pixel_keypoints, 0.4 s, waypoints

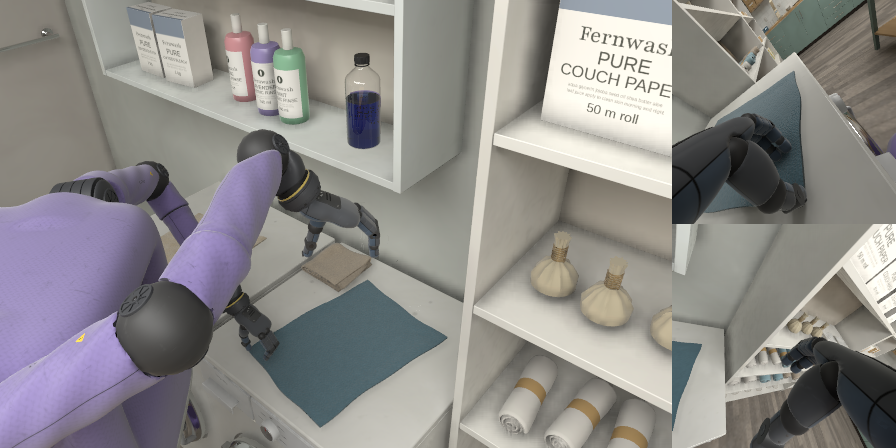R 7 37 878, 5 82 57, 100 -6 1, 83, tips 17 -11 104, 26 92 107, 7 92 107. L -193 312 1404, 5 83 55, -90 -21 39, 42, tips 17 -11 106, 26 -68 106, 7 -68 106. Camera 1062, -5 -82 -57

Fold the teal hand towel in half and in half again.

R500434501 L417633500414681499432691502t500495500i500504501m500504501
